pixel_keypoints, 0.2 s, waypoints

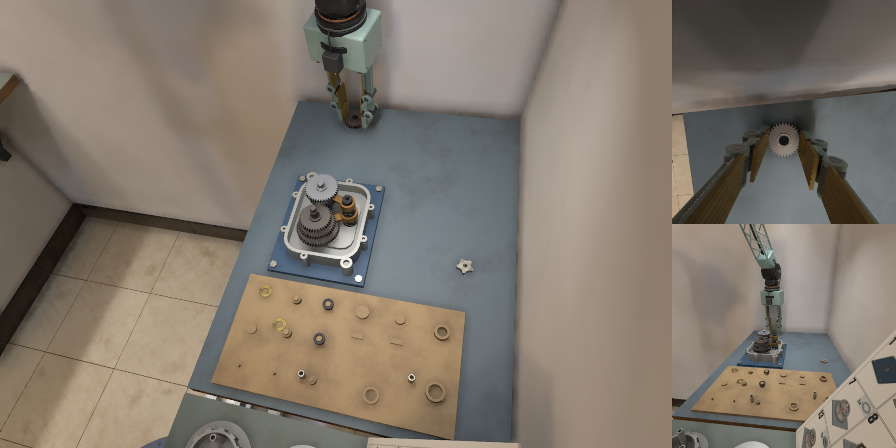R 42 -248 978, 13 47 88, 89 34 -32, 45. Camera 733, -10 -53 -84

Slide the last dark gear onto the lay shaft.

R508249445503311450526321452
